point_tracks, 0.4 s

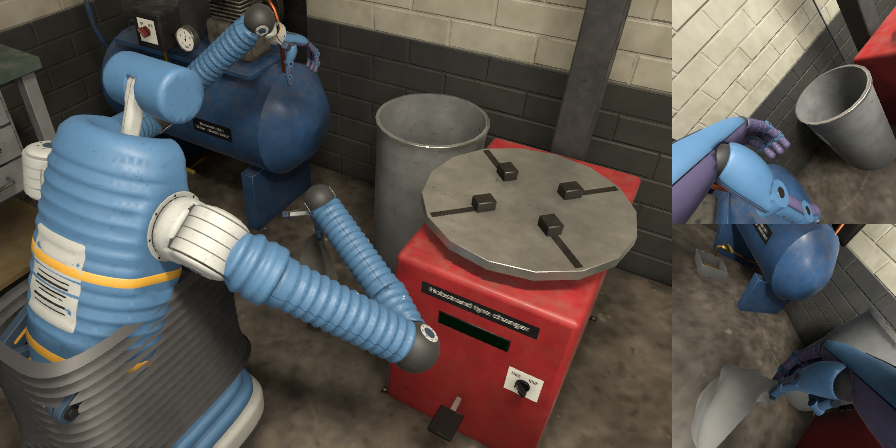R -51 39 1801, 1 78 62, 6 -62 78, 0, tips 16 45 143, 23 61 141, 8 57 142, -9 36 58. L -106 -463 1811, 12 72 68, -71 55 -45, 84, tips 15 9 143, 23 -90 142, 6 -90 142, -10 -91 137. Camera 1584, -1 -78 -62
0: (317.4, 204.4, 1.726)
1: (318.3, 237.9, 1.793)
2: (318.8, 233.7, 1.808)
3: (0.016, 0.045, 0.143)
4: (0.023, 0.061, 0.141)
5: (0.008, 0.057, 0.142)
6: (-0.009, 0.036, 0.058)
10: (294.1, 36.8, 1.729)
11: (288.2, 80.6, 1.787)
12: (312.9, 66.1, 1.834)
13: (0.015, 0.009, 0.143)
14: (0.023, -0.090, 0.142)
15: (0.006, -0.090, 0.142)
16: (-0.010, -0.091, 0.137)

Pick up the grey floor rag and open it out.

0: (312.2, 204.3, 1.723)
1: (313.5, 237.8, 1.790)
2: (313.3, 233.7, 1.806)
3: (0.019, 0.085, 0.129)
4: (0.021, 0.044, 0.135)
5: (0.006, 0.036, 0.132)
10: (278.0, 66.9, 1.770)
11: (275.6, 107.6, 1.839)
12: (302.1, 92.4, 1.866)
13: (0.015, 0.010, 0.142)
14: (0.023, -0.084, 0.142)
15: (0.006, -0.086, 0.142)
16: (-0.010, -0.085, 0.137)
